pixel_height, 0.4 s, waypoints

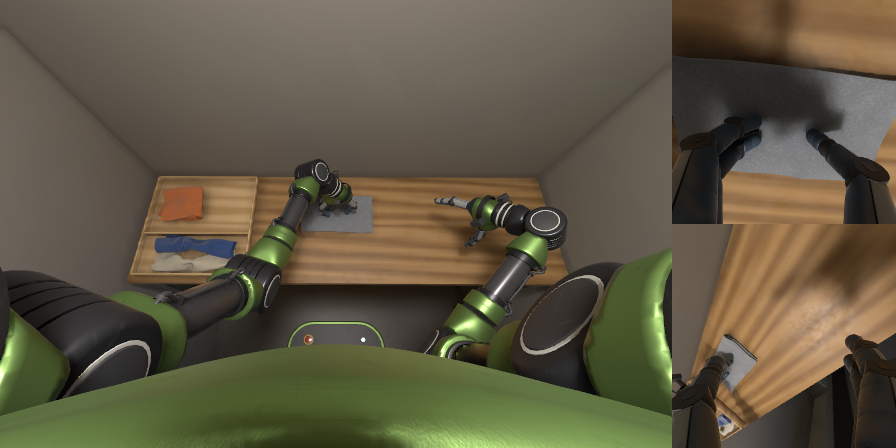R 338 746 340, -26 94 23, 63 35 -70, 126, tips 0 -76 145, 12 74 147, -12 74 147. L 4 891 445, 0 100 0, 100 0 -1, 48, tips 0 33 145, 12 -32 147, -12 -32 147. Base. Head 0 66. Camera 918, 0 91 41, 100 0 0

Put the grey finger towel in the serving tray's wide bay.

R455220172500500500500t500500500i500500500m500499500 L336211019500500500501t500500500i500500500m500500499 B500500500 E500500
